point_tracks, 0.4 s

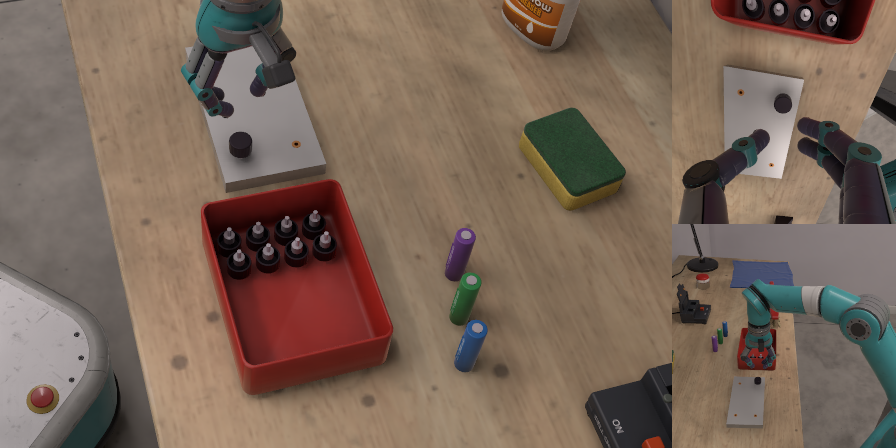R -87 -118 959, -8 57 82, -87 36 -33, 22, tips 0 -19 120, 10 17 122, -10 17 122. Camera 832, 8 -57 -82
0: (239.3, -7.3, 0.861)
1: (259.0, 84.4, 0.966)
2: (217.3, 99.1, 0.952)
3: (0.000, -0.019, 0.120)
4: (0.010, 0.017, 0.122)
5: (-0.010, 0.017, 0.122)

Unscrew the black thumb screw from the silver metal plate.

0: (241.9, 15.4, 0.881)
1: (265.0, 98.3, 0.989)
2: (216.8, 122.4, 0.969)
3: (0.000, -0.025, 0.122)
4: (0.010, 0.023, 0.123)
5: (-0.010, 0.023, 0.123)
